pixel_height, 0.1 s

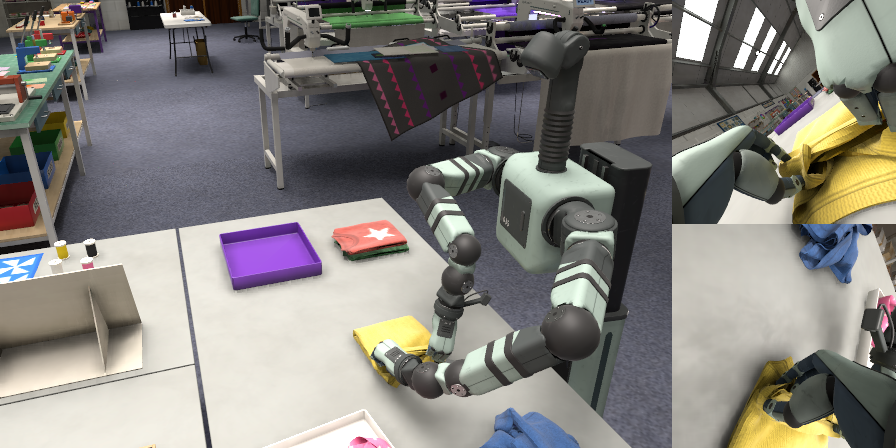R 215 861 1083, -17 84 52, -17 49 -86, 10, tips 13 23 104, 13 55 105, 5 36 62, -8 34 55. L 91 857 1043, -18 82 55, 54 55 -64, 10, tips 13 -23 104, 13 -55 105, 6 -36 62, -8 -34 56. Base. Camera 893, -1 44 90, 100 3 0

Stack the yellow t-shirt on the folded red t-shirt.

R437350033500500500505t500497500i499503500m500500500r500500500 L385361037500500500505t500504500i500496500m500500500r500500500 B500500500
